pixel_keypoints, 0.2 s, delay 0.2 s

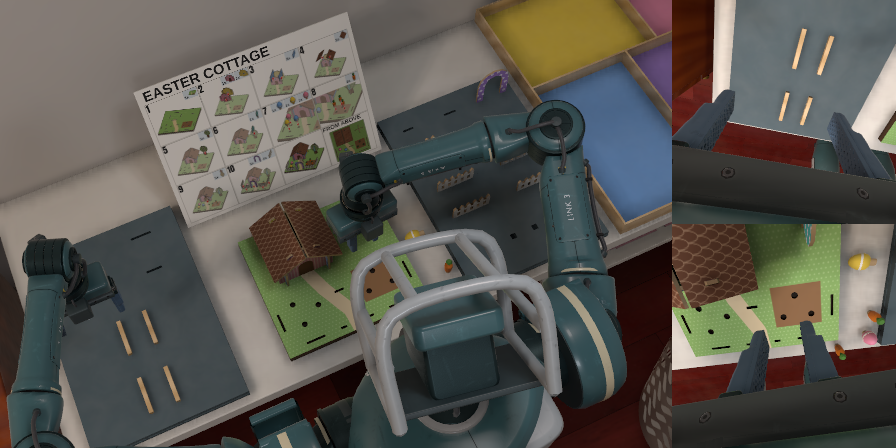R 47 26 1634, 4 47 88, 87 -45 20, 31. L -400 150 1524, 4 47 88, 91 -38 16, 90. Base. Camera 1614, -4 -47 -88

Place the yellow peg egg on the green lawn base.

R542456516533525512552487519 L233591500
